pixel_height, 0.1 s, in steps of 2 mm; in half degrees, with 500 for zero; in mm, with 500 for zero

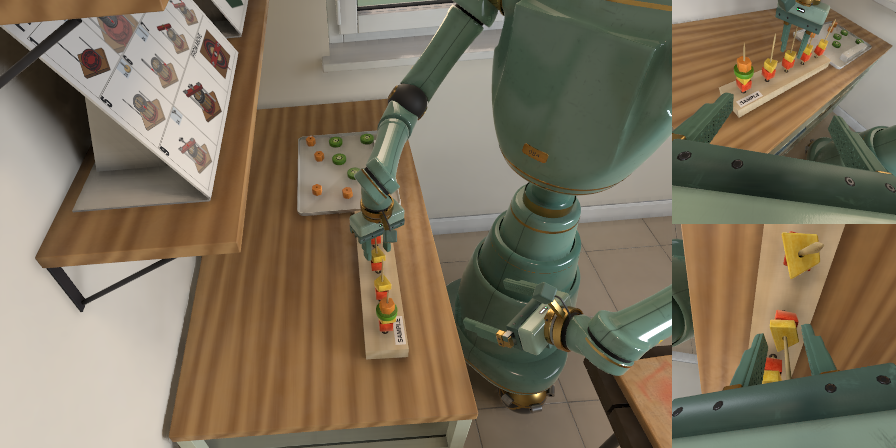R 40 847 728, 0 100 0, -88 0 -47, 40. L 232 747 502, -61 45 65, 73 0 68, 110. Camera 1719, -5 72 69, 100 6 0

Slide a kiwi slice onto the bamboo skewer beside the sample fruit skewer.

R373240445500500500500 L491303486
